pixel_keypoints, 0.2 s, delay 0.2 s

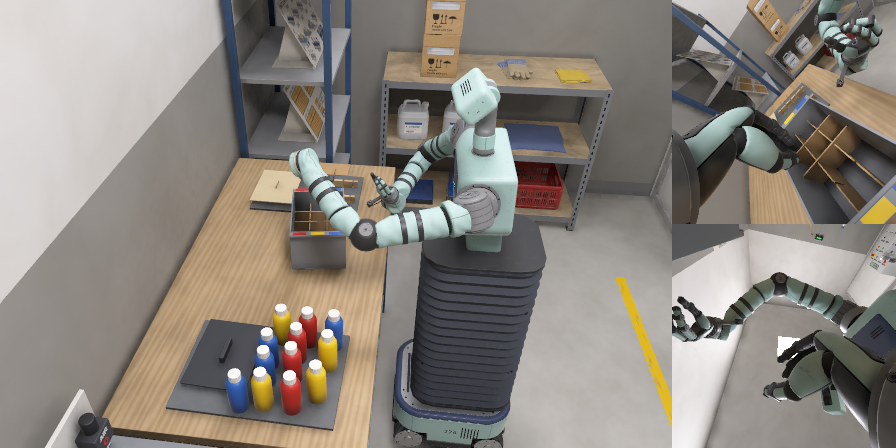R 133 -154 1955, -54 -68 -50, 27 42 -87, 26, tips 12 17 106, 17 65 107, 4 45 97. L -69 -105 1873, 0 76 64, -10 64 -76, 12, tips 12 -27 105, 17 -52 105, 4 -51 106. Base. Camera 1307, -1 -80 -60

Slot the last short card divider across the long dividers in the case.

R555468500534424508542437492t501472497i496524496m501492466 L477404500477454502478447498t500500500i500500500m500500500 B500500500
